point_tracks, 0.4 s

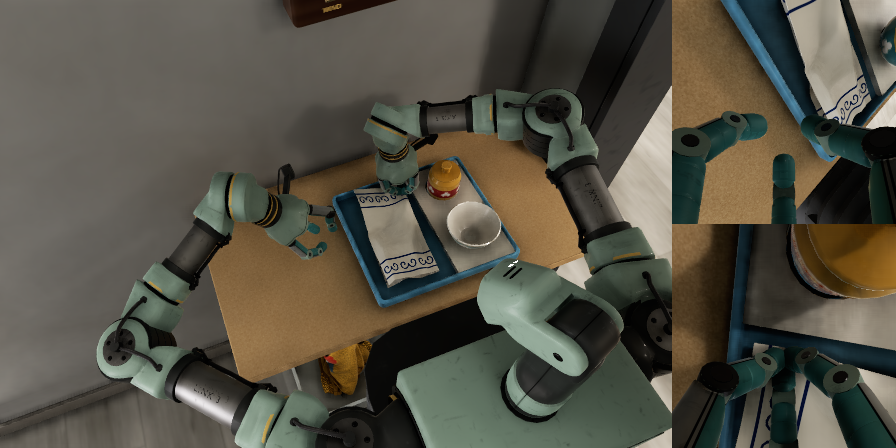R 145 -80 1202, 20 43 88, 2 89 -45, 0, tips 0 -6 148, 5 3 149, -5 3 149. L -28 20 1054, 58 27 77, 74 -57 -36, 29, tips 0 23 146, 20 -11 147, -19 -11 146. Base. Camera 1006, -5 -54 -84
0: (394.6, 157.9, 1.097)
1: (399.8, 183.1, 1.207)
2: (400.5, 190.8, 1.198)
3: (0.000, -0.006, 0.148)
4: (0.005, 0.003, 0.149)
5: (-0.005, 0.003, 0.149)
10: (280.3, 215.8, 0.962)
11: (330.0, 225.8, 1.045)
12: (311.6, 240.1, 1.063)
13: (0.000, 0.023, 0.146)
14: (0.020, -0.011, 0.147)
15: (-0.019, -0.011, 0.146)
base: (0.000, 0.000, 0.000)

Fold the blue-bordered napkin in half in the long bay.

0: (396.1, 155.4, 1.066)
1: (401.6, 179.7, 1.178)
2: (401.9, 194.1, 1.161)
3: (0.000, 0.010, 0.139)
4: (-0.017, -0.009, 0.134)
5: (0.017, -0.010, 0.134)
10: (280.3, 216.1, 0.961)
11: (330.1, 225.9, 1.044)
12: (311.6, 240.4, 1.062)
14: (0.020, -0.011, 0.146)
15: (-0.020, -0.011, 0.146)
